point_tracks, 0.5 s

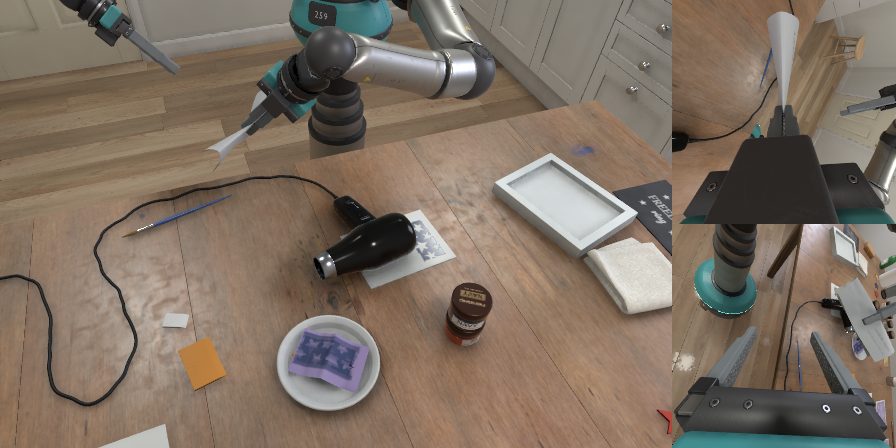R -323 -307 996, 69 54 48, 38 30 -88, 80. L -145 -168 872, -60 29 74, -67 -69 -27, 2. Camera 744, 1 -67 -74
0: (113.8, 20.4, 0.938)
1: (166.9, 64.6, 1.040)
2: (171.6, 66.1, 0.952)
10: (287.1, 90.5, 0.782)
11: (245.3, 120.0, 0.869)
12: (254.4, 129.4, 0.875)

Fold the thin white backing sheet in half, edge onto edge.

0: (119.1, 43.8, 0.954)
1: (189.9, 64.0, 1.003)
2: (167.7, 75.8, 0.917)
10: (309.8, 70.9, 0.808)
11: (250.1, 70.7, 0.866)
12: (254.8, 81.5, 0.878)
